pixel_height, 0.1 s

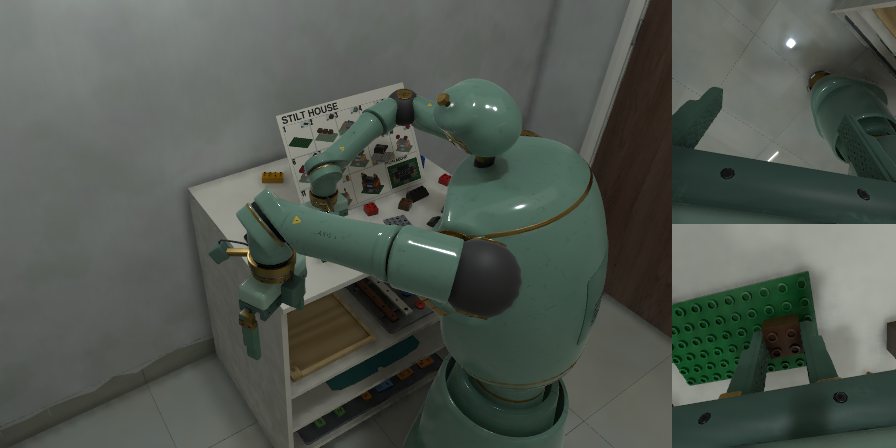R -12 900 1095, 2 100 0, -86 2 -50, 31. L -82 671 601, 0 100 0, 50 0 86, 110. Base. Camera 926, 1 61 79, 100 -2 0

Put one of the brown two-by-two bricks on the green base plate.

R324242018500500502469 L276324255 B500500500
